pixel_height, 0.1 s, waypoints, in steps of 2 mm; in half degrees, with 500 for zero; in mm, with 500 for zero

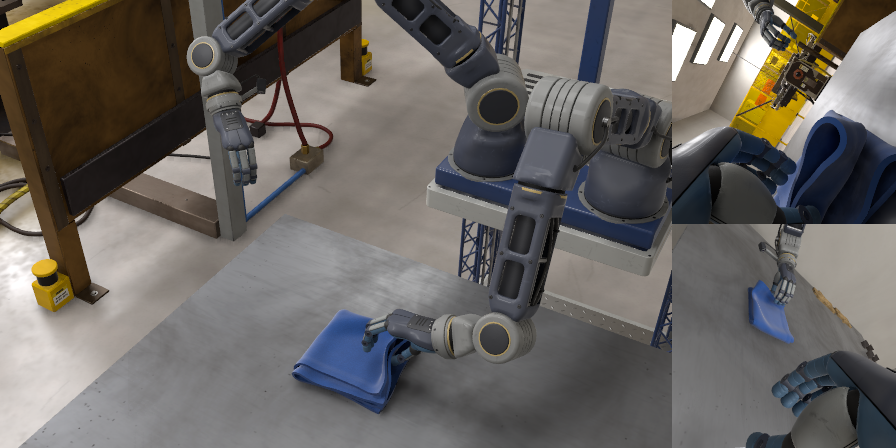R -187 815 1266, 3 100 -8, 35 -9 -93, 35, tips 13 15 104, 17 63 106, 4 64 105, -11 64 102. L 55 931 921, -49 86 14, 73 49 -47, 32, tips 13 -17 105, 17 -63 106, 3 -62 106, -10 -61 102. Camera 1779, -1 60 80, 100 2 0

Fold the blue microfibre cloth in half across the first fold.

R245171482500501500501t500501500i500500500m500499500r500499500 L384348424500500499504t500503500i500499500m500499500r500497500
